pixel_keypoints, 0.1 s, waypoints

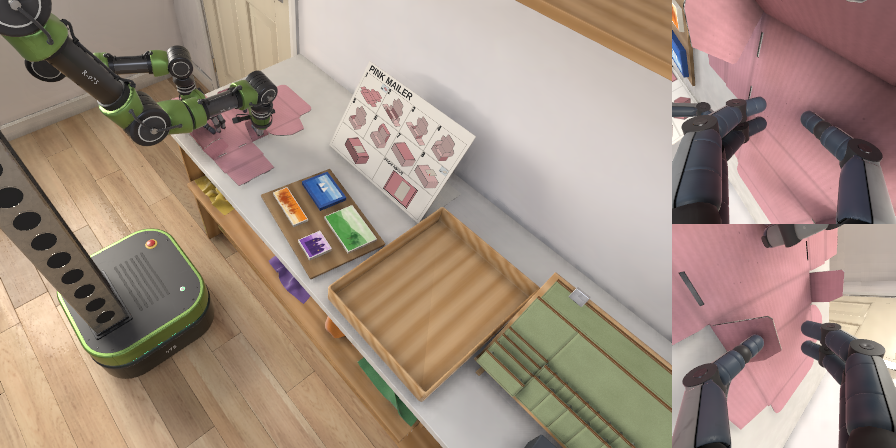R -278 -351 1522, -38 -16 91, -28 -92 -28, 38, tips 0 -30 146, 12 26 146, -12 25 147. L -400 -318 1541, 53 74 41, -66 6 75, 35, tips 0 26 145, 12 -26 146, -12 -25 147. Base. Camera 1089, 4 -60 -80

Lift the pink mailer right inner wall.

R432356450424368453419346455t500503499i500500500m500500499 L356314505374364512386355498t500529502i500500500m500499500 B501500500
